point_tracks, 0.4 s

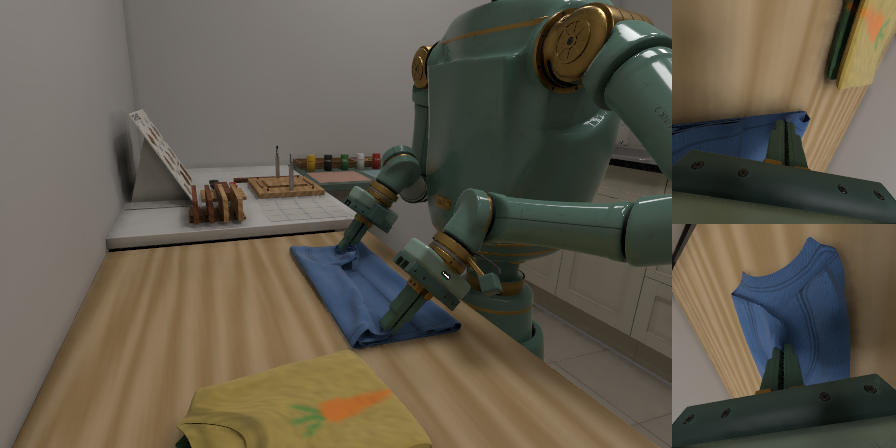R 22 48 929, -57 82 5, 76 50 42, 4. L 81 148 633, -65 76 0, -69 -59 -42, 2. Base. Camera 347, 2 -96 -29
0: (376.4, 199.7, 0.923)
1: (340.8, 242.3, 0.924)
2: (348.9, 247.4, 0.934)
10: (441.8, 261.1, 0.633)
11: (384.8, 318.8, 0.629)
12: (394.3, 326.0, 0.638)
base: (0.000, 0.000, 0.000)

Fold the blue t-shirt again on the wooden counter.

0: (376.4, 199.4, 0.923)
1: (336.3, 239.1, 0.918)
2: (353.2, 249.9, 0.939)
10: (441.9, 259.5, 0.632)
11: (380.4, 313.8, 0.623)
12: (398.5, 327.7, 0.641)
